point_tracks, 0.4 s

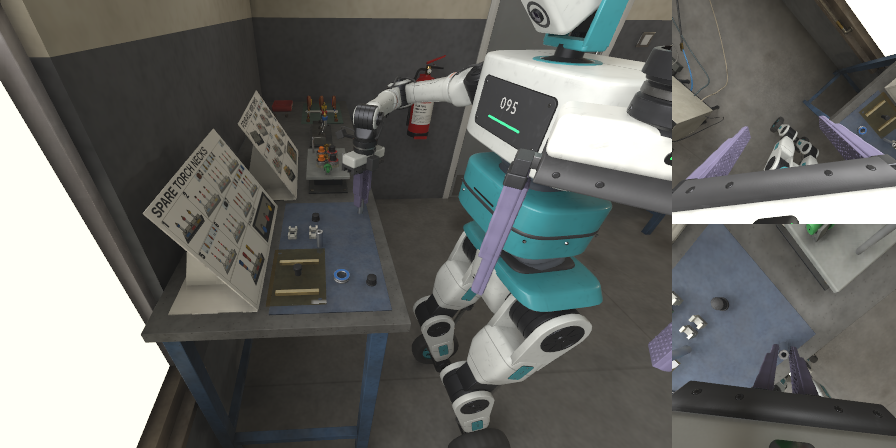R 79 -73 945, -1 81 59, 73 -40 55, 21. L 204 77 270, -1 81 59, -84 -33 44, 128. Base. Camera 542, 1 -81 -59
0: (362.5, 164.5, 0.874)
1: (355.6, 202.2, 0.934)
2: (364.6, 197.5, 0.956)
10: (645.5, 192.0, 0.199)
11: (476.9, 275.5, 0.302)
12: (673.6, 351.8, 0.237)
base: (0.000, 0.000, 0.000)

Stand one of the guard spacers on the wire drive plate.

0: (362.6, 162.9, 0.871)
1: (356.6, 200.3, 0.933)
2: (363.7, 196.6, 0.951)
10: (645.5, 191.9, 0.199)
11: (476.9, 275.4, 0.302)
12: (673.6, 351.8, 0.237)
